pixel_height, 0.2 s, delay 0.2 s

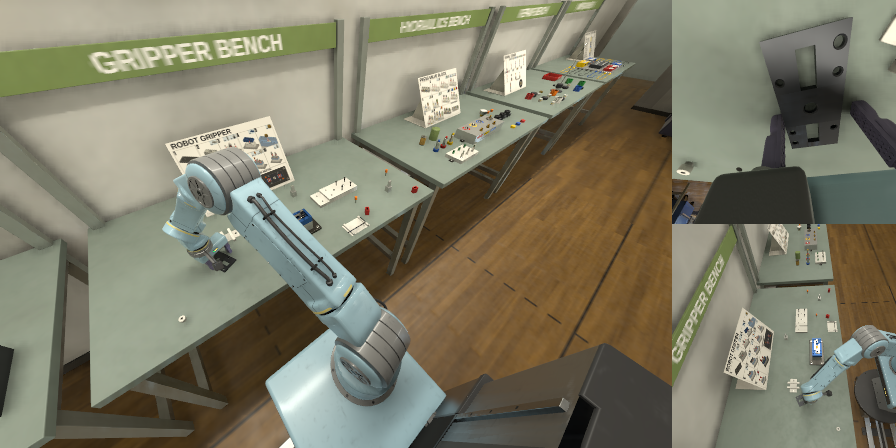R -418 651 418, 0 100 -1, 45 1 89, 66. Base. Camera 664, 0 73 68, 100 0 0

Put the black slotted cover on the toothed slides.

R209262029501500500505
